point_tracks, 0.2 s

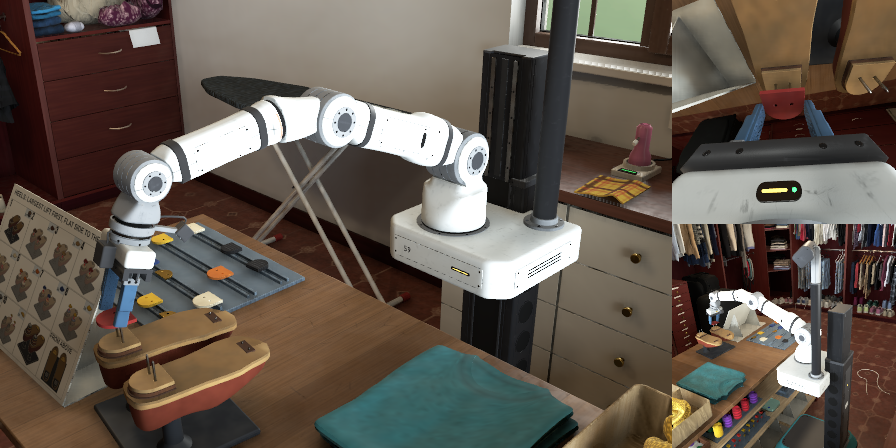R -354 138 1191, -26 94 21, 58 33 -74, 54. Base. Camera 806, -2 -91 -41
0: (128.1, 239.2, 1.166)
1: (104.3, 300.5, 1.219)
2: (121.3, 319.7, 1.164)
base: (0.000, 0.000, 0.000)

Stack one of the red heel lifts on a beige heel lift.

0: (128.6, 243.6, 1.170)
1: (106.0, 305.7, 1.219)
2: (120.8, 322.6, 1.171)
